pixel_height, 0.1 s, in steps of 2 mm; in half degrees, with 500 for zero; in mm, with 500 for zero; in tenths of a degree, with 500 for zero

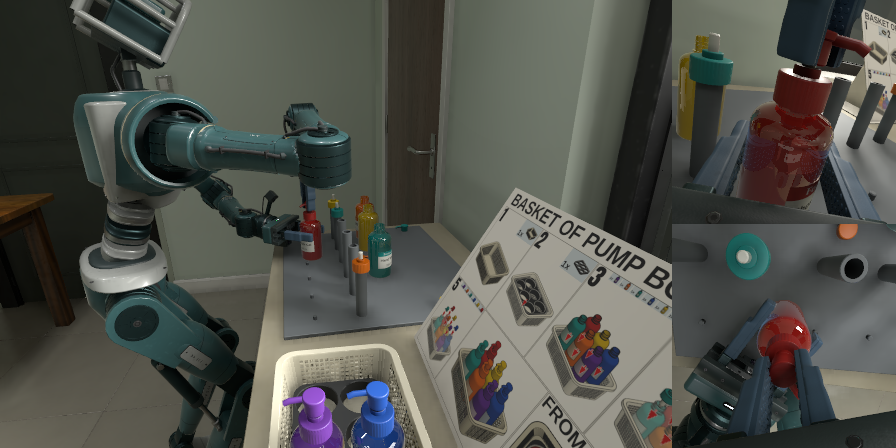R -79 271 905, 0 100 0, 44 0 -90, 19. L -70 346 901, 91 0 -42, -42 0 -91, 53. Base. Camera 1241, -1 34 94, 100 4 0

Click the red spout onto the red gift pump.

R307204484500500500482 L313232448500500500490
